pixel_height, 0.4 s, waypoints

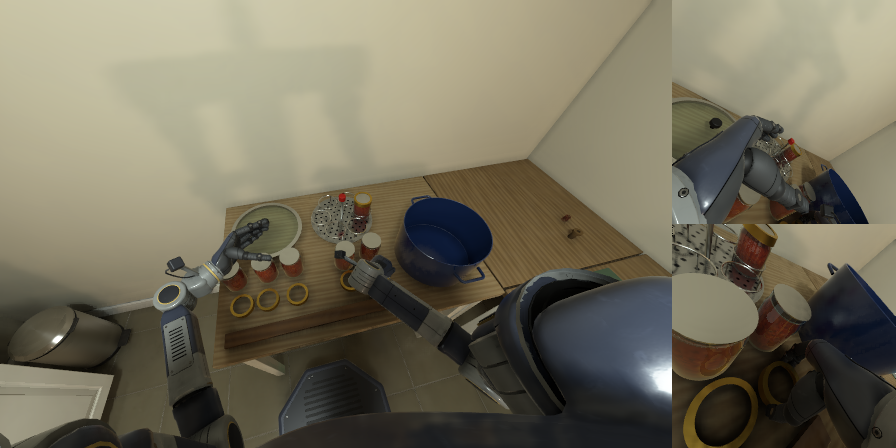R 131 727 337, 0 100 0, 62 0 78, 63, tips 16 9 125, 24 86 125, 6 87 125, -10 43 56, -22 42 51. L -192 507 340, 96 7 26, 26 0 -96, 96, tips 15 12 123, 21 -106 124, 4 -106 125, -12 -107 122, -28 -104 102. Base. Camera 743, 0 79 61, 100 0 0

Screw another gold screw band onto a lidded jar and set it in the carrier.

R376254127501466500485t502535493i498482498m500481496r500500500l500500500 L264239236t500499500i500500500m500500500r500500500l500500500 B500500500
